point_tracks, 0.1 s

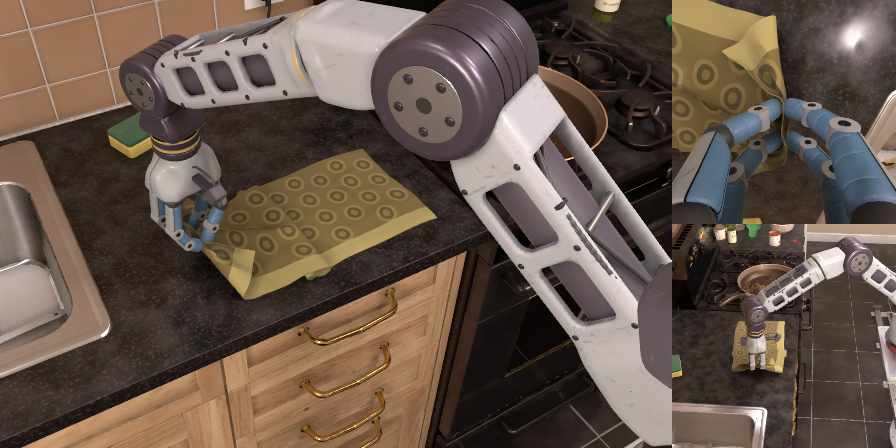R -200 11 976, -1 72 70, -72 47 -50, 0, tips 18 -9 147, 18 6 147, -18 6 148, -18 -9 148. Base. Camera 772, 2 -72 -69
0: (179.9, 164.4, 0.892)
1: (197.9, 227.7, 0.981)
2: (186.1, 234.6, 0.971)
3: (0.018, -0.009, 0.147)
4: (0.018, 0.006, 0.147)
5: (-0.018, 0.006, 0.148)
6: (-0.018, -0.009, 0.148)
base: (0.000, 0.000, 0.000)

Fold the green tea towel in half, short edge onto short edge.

0: (143.2, 177.5, 0.873)
1: (164.5, 241.0, 0.962)
2: (152.1, 248.1, 0.951)
3: (0.018, 0.026, 0.124)
4: (0.018, -0.039, 0.111)
5: (-0.018, -0.041, 0.109)
6: (-0.018, 0.039, 0.109)
